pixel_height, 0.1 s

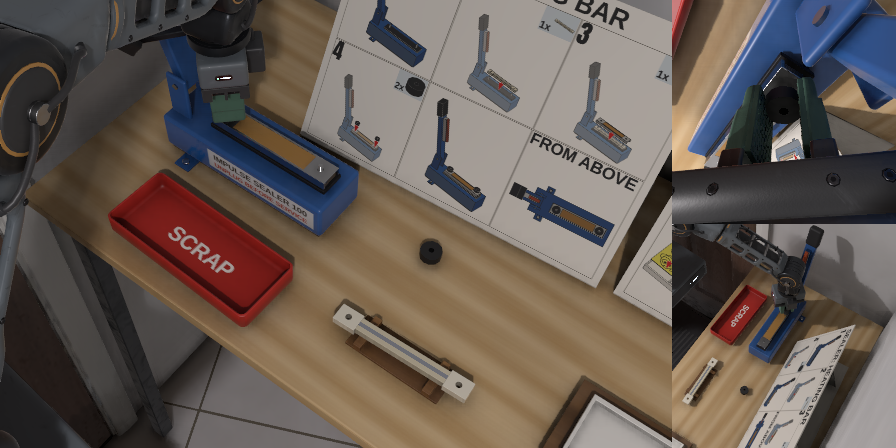R -116 714 687, 0 100 1, -16 0 99, 23. Camera 815, 2 81 58, 100 -2 0

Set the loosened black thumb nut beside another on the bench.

R227095111500501500496
